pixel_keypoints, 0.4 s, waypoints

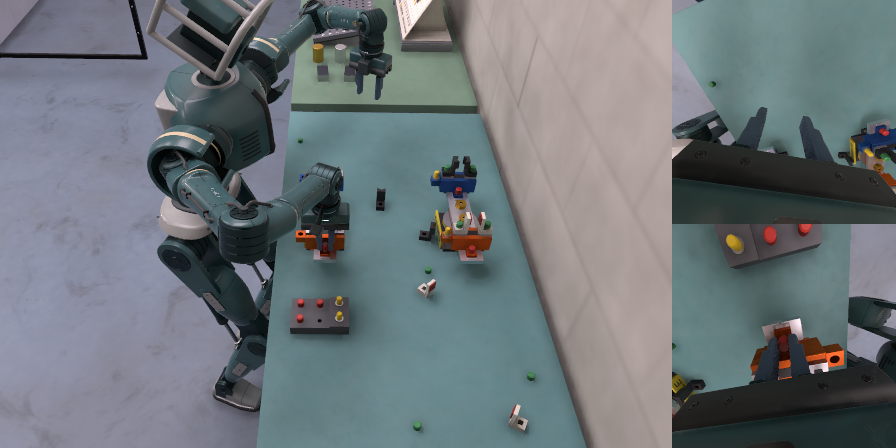R -26 50 1383, -1 71 71, -100 0 -2, 15. L 94 -379 1636, -1 71 70, 86 36 -35, 47. Base. Camera 1110, 2 -71 -70

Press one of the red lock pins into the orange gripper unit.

R488483507492535507484535507 L534245500 B500500500
